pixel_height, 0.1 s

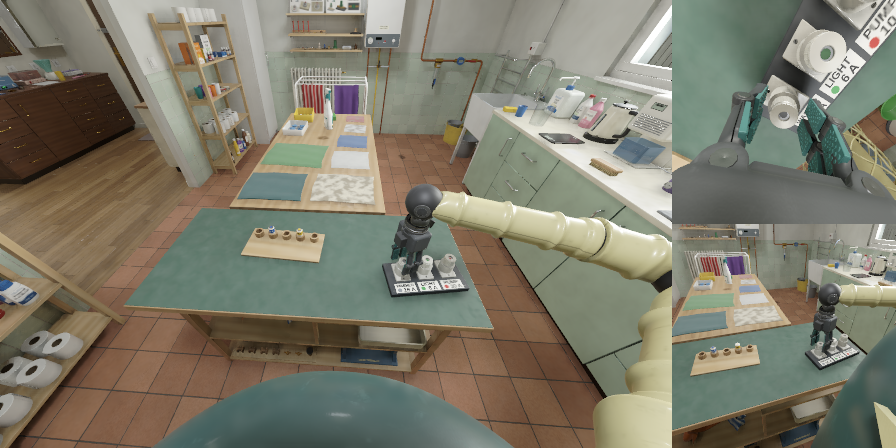R 214 561 436, 0 100 0, 33 0 -94, 51. Camera 645, 0 68 73, 100 0 0

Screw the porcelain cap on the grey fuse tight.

R406254114500500500500
